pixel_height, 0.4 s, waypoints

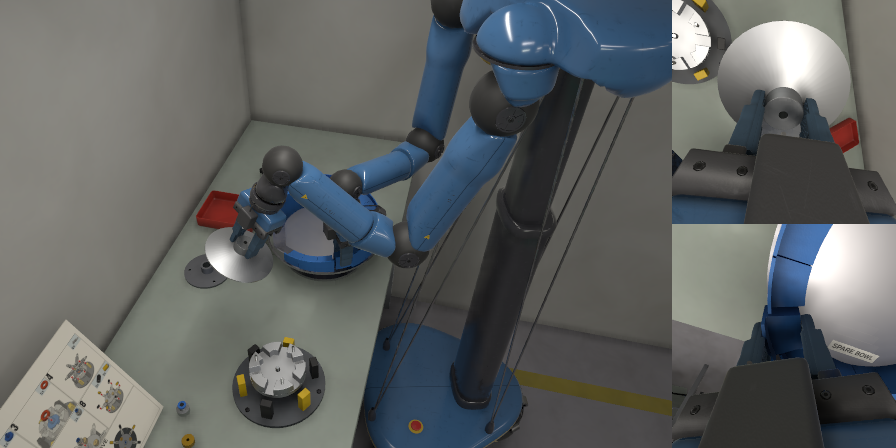R 34 1042 1013, 0 100 0, -34 0 94, 35. L -177 849 855, -40 92 0, -67 -30 68, 40. Base. Camera 1159, 1 68 73, 100 -2 0

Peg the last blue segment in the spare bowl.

R341255108500500500491 L244242311500500500460 B500500500
